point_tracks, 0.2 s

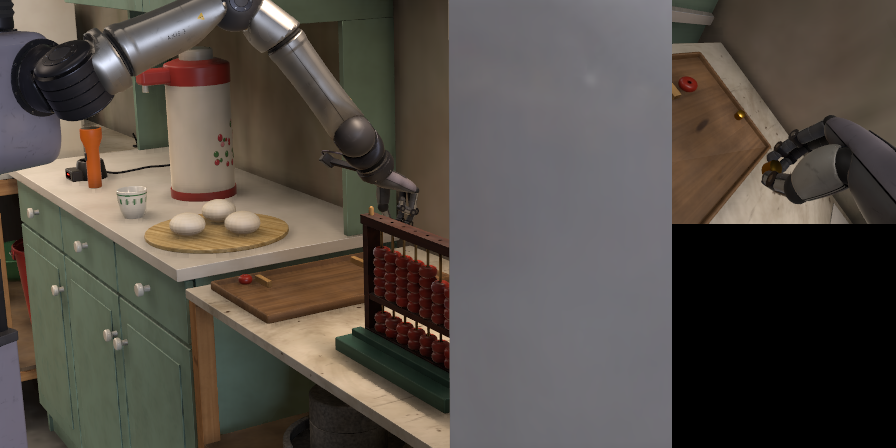R 107 4 1976, 3 97 25, 81 -18 57, 7, tips 12 28 104, 20 48 106, 5 49 105, -8 36 47. Base. Camera 628, -3 -97 -25
0: (394.3, 158.5, 1.945)
1: (389.5, 226.7, 1.968)
2: (401.6, 223.9, 1.983)
3: (0.012, 0.028, 0.104)
4: (0.020, 0.048, 0.106)
5: (0.005, 0.049, 0.105)
6: (-0.008, 0.036, 0.047)
base: (0.000, 0.000, 0.000)

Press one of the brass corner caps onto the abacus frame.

0: (386.5, 133.5, 1.902)
1: (383.2, 203.1, 1.927)
2: (392.5, 201.2, 1.938)
3: (0.014, 0.041, 0.100)
4: (0.018, 0.040, 0.103)
5: (0.005, 0.043, 0.102)
